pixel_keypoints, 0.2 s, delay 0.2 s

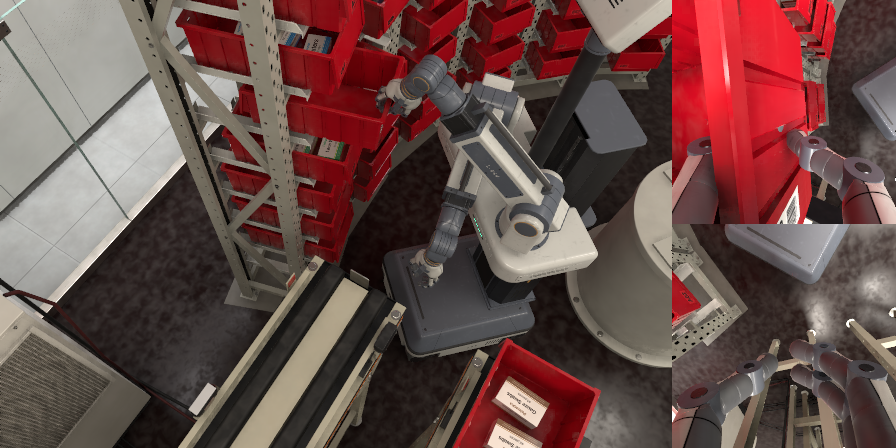R 263 167 1717, -13 46 88, 67 69 -26, 10, tips 0 -14 145, 12 13 146, -12 13 146. L 137 -313 1470, -30 11 95, 82 54 20, 0, tips 0 10 145, 12 -9 146, -12 -5 145. Camera 2442, 0 -48 -88

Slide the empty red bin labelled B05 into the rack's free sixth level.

R593555500578571501586585499t500500500i500500500m500500500 L545304514532329513524320511t500475485i500520489m500505498
